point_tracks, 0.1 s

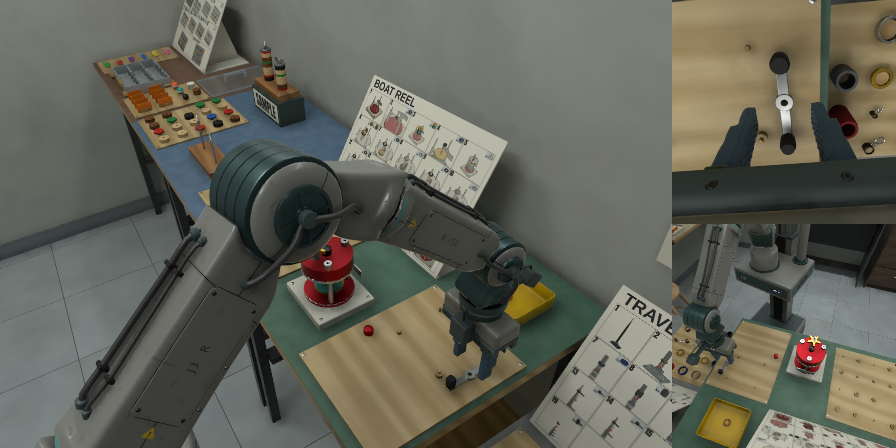R 219 218 828, 5 80 60, 52 50 -69, 46. Camera 731, -5 -79 -61
0: (480.5, 306.3, 0.756)
1: (457.2, 344.9, 0.851)
2: (486.1, 372.8, 0.806)

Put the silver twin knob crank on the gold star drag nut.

0: (478.8, 316.1, 0.769)
1: (459.5, 356.6, 0.858)
2: (480.4, 377.2, 0.825)
